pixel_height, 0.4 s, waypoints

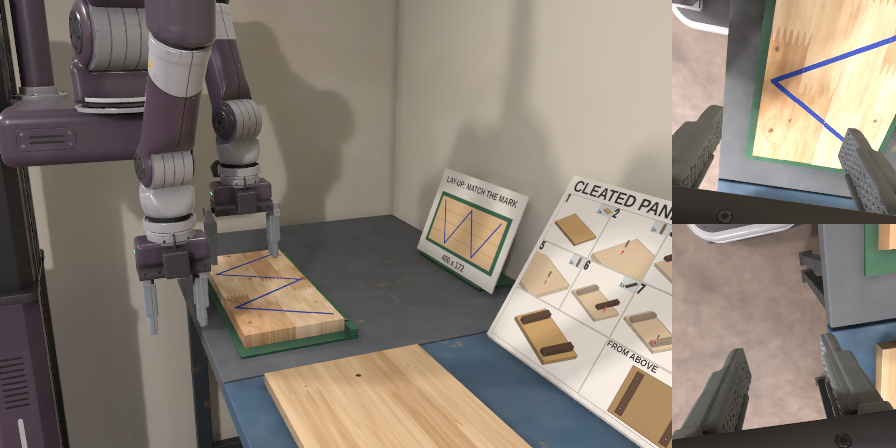R -225 376 807, 0 100 1, 93 0 38, 57. L -158 344 1003, 0 100 -1, 93 0 37, 94. Base. Camera 477, 0 28 96, 100 0 0

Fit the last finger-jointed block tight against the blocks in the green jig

done
